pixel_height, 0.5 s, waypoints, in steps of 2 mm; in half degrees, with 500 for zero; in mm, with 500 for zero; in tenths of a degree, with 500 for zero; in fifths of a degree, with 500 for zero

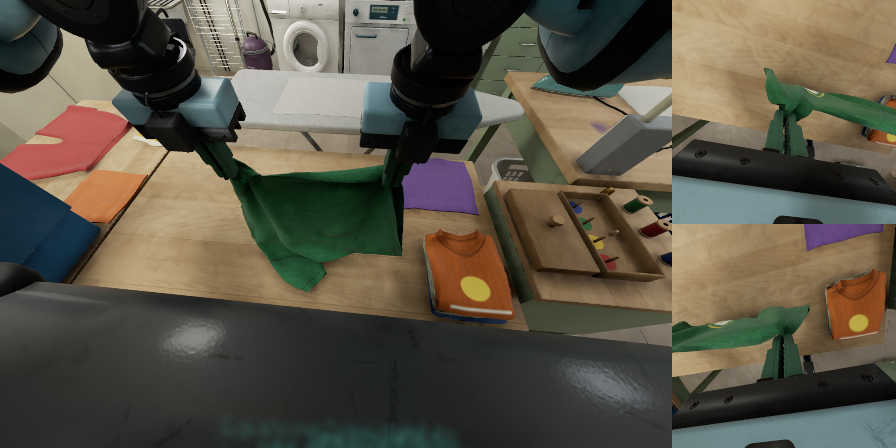R 82 238 234, -1 99 10, 100 2 -8, 4. L -166 239 253, 3 99 10, 100 -2 -9, 5. Base. Head 6 57. Camera 1331, 0 84 54, 100 0 0

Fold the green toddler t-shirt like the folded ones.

R394182547500500500496 L222172546500500500497 B513502500
